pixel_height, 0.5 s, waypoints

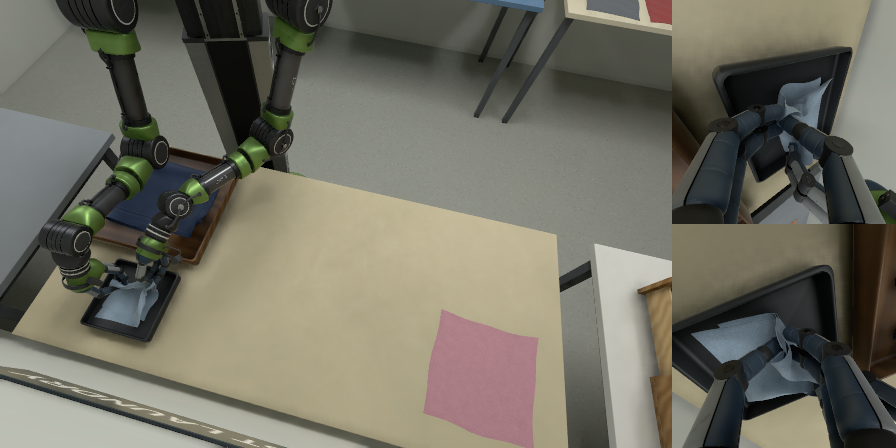R -583 965 312, 16 98 14, 46 -20 87, 0, tips 0 -9 147, 12 7 148, -12 7 148. L -491 957 319, -29 82 -49, -33 -56 -76, 0, tips 0 3 143, 12 -8 144, -12 -7 146. Base. Camera 1016, 3 88 47, 100 -3 0

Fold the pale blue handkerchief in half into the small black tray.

R109285077479500505501t500531480i500474486m500474486 L140283092505500499500t500477485i500513494m500522489 B500500500
